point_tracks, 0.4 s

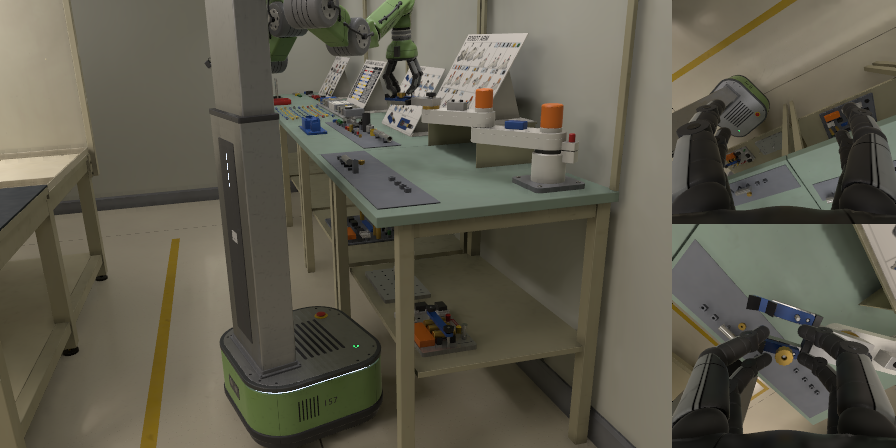R 211 -422 1854, 8 92 37, 90 10 -43, 31, tips 18 -23 146, 18 23 147, -18 24 146, -18 -23 146. L -382 -462 2171, 5 95 30, 27 -30 91, 126, tips 18 74 147, 18 -74 147, -18 -74 147, -18 74 147. Base. Camera 1196, -4 -95 -30
0: (400.9, 48.4, 1.810)
1: (394.7, 88.0, 1.865)
2: (410.0, 88.0, 1.844)
3: (0.018, -0.023, 0.146)
4: (0.018, 0.023, 0.147)
5: (-0.018, 0.024, 0.146)
6: (-0.018, -0.023, 0.146)
10: (227.5, 63.0, 2.135)
11: (239.3, 94.8, 2.238)
12: (221.9, 99.1, 2.105)
13: (0.018, 0.074, 0.147)
14: (0.018, -0.074, 0.147)
15: (-0.018, -0.074, 0.147)
16: (-0.018, 0.074, 0.147)
base: (0.000, 0.000, 0.000)

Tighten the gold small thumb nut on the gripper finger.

0: (400.6, 50.1, 1.812)
1: (394.4, 89.8, 1.866)
2: (409.9, 89.6, 1.846)
4: (0.018, 0.024, 0.147)
6: (-0.018, -0.024, 0.147)
